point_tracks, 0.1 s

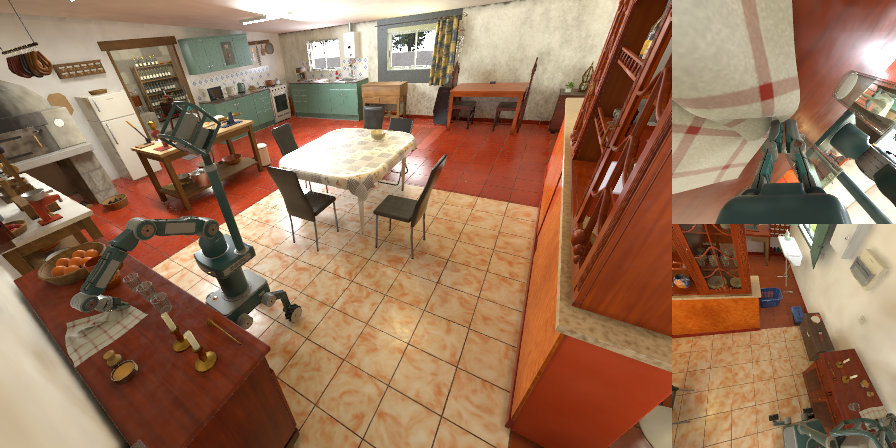R -1010 393 1342, 15 35 92, -33 -86 38, 2. Base. Camera 1000, -10 -82 -56
0: (101.8, 302.5, 1.231)
1: (125.0, 306.9, 1.338)
2: (124.8, 302.4, 1.346)
base: (0.000, 0.000, 0.000)

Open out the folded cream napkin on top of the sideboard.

0: (100.8, 300.3, 1.229)
1: (124.1, 305.2, 1.335)
2: (123.8, 300.1, 1.344)
